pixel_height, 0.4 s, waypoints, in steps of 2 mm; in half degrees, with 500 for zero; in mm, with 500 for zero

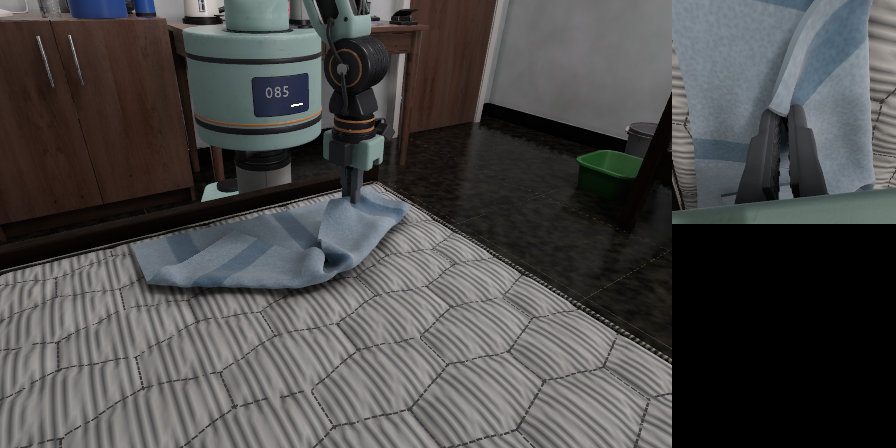R 31 325 630, 0 100 0, 81 0 -59, 7. Camera 914, 1 50 87, 100 -2 0

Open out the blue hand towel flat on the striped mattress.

R402205307500487500501
